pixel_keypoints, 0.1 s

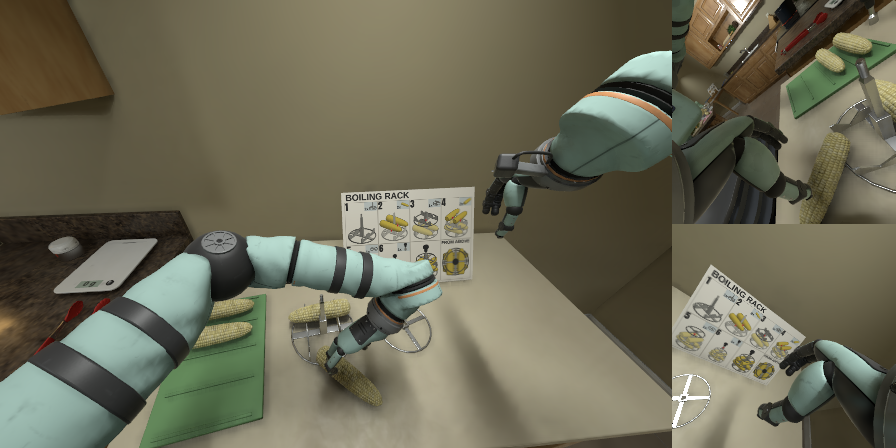R 265 -8 373, 0 80 60, 26 -58 77, 52, tips 13 7 104, 18 72 105, 3 71 105. L 25 256 439, -4 80 60, 87 -27 42, 60, tips 12 -3 105, 18 -75 105, 4 -76 105. Base. Camera 1447, 0 -80 -60

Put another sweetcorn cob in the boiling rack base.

R695384500665513494651474504t500500501i500500500m500501500 L522658508529684514504726496t500499500i501501500m500500500
